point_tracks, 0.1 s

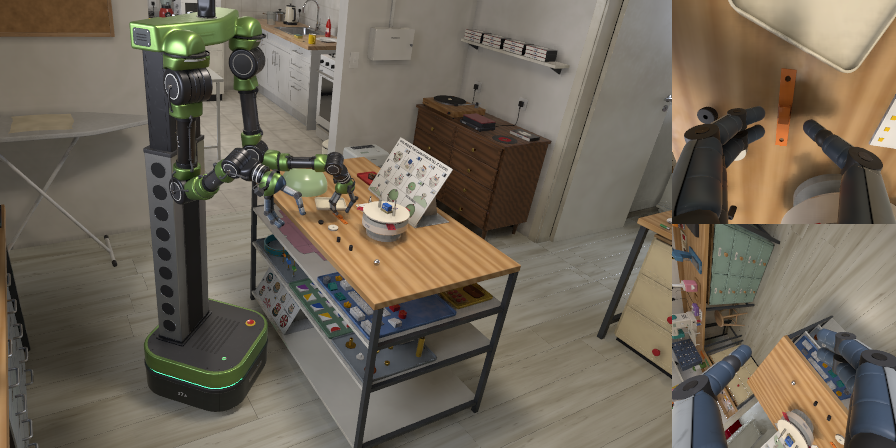R -141 -23 1663, 49 86 12, -80 39 46, 72, tips 0 -45 145, 12 44 147, -12 44 147. L 24 -60 2372, -14 89 44, 87 -11 49, 42, tips 0 30 145, 12 -29 146, -12 -29 146. Base. Camera 1093, 9 -88 -47
0: (269.8, 181.7, 1.648)
1: (300.9, 209.7, 1.642)
2: (278.1, 221.5, 1.684)
3: (0.000, -0.045, 0.145)
4: (0.012, 0.044, 0.147)
5: (-0.012, 0.044, 0.147)
10: (344.4, 184.3, 2.319)
11: (346.5, 208.7, 2.387)
12: (334.4, 210.1, 2.356)
13: (0.000, 0.030, 0.145)
14: (0.012, -0.029, 0.146)
15: (-0.012, -0.029, 0.146)
base: (0.000, 0.000, 0.000)

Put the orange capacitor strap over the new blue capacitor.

0: (269.8, 181.7, 1.648)
1: (300.9, 209.6, 1.642)
2: (278.0, 221.5, 1.684)
5: (-0.012, 0.045, 0.147)
10: (344.3, 185.5, 2.322)
11: (345.7, 209.9, 2.388)
12: (334.8, 211.1, 2.361)
13: (0.000, 0.025, 0.145)
14: (0.012, -0.025, 0.146)
15: (-0.012, -0.024, 0.146)
